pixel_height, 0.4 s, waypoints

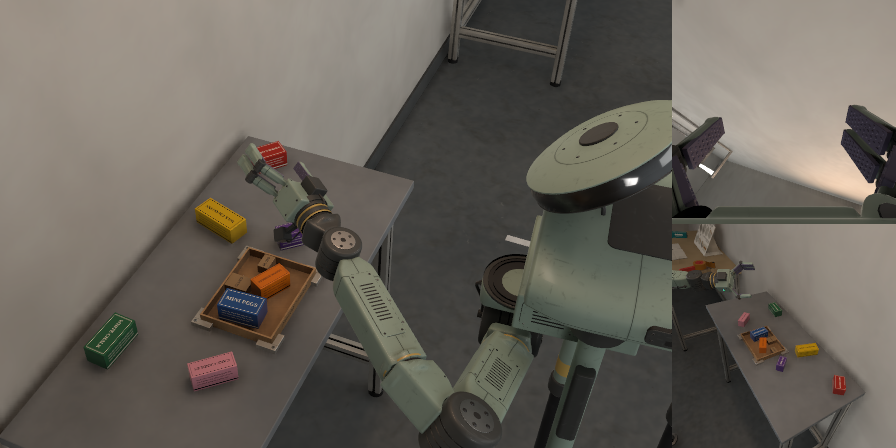R -117 1007 1256, -49 -13 86, -66 -59 -46, 120. Camera 1404, 0 68 73, 100 0 0

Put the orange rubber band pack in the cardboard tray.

R308156359461531565501
